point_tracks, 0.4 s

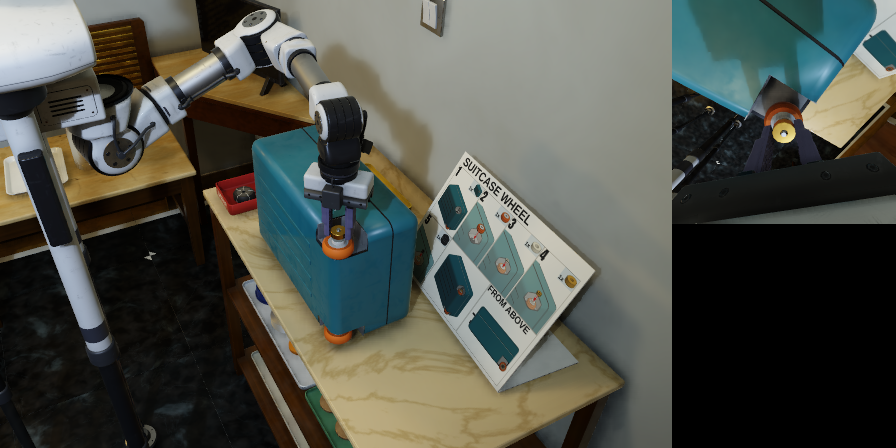R 5 10 1137, 0 79 62, 95 19 -24, 28. Base. Camera 1006, 0 -78 -62
0: (337.9, 172.8, 1.063)
1: (325.0, 226.1, 1.143)
2: (350.6, 231.3, 1.131)
base: (0.000, 0.000, 0.000)

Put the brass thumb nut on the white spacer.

0: (337.2, 174.0, 1.066)
1: (331.7, 228.6, 1.143)
2: (342.3, 230.7, 1.138)
